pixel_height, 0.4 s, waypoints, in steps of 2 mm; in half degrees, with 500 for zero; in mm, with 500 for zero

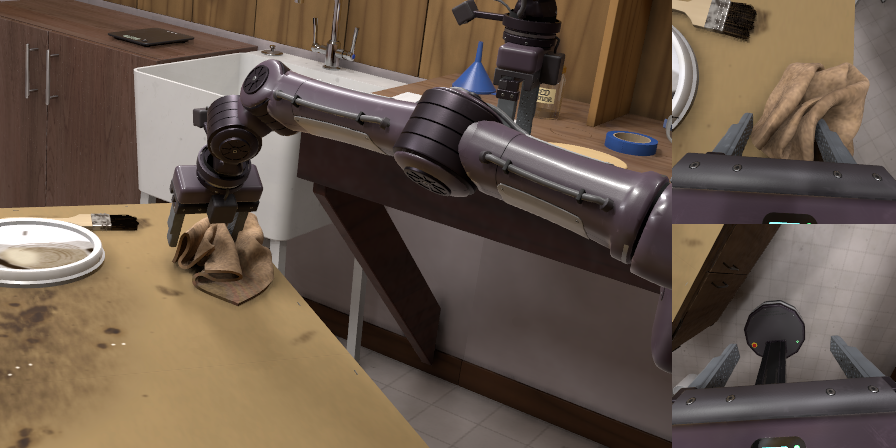R 258 327 1283, 0 100 0, 38 0 92, 110. L -128 531 1367, -19 87 45, 92 0 39, 73. Camera 1492, 4 34 94, 99 -11 0

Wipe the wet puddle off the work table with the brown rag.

R512137583500500500500 L209208505496498498537
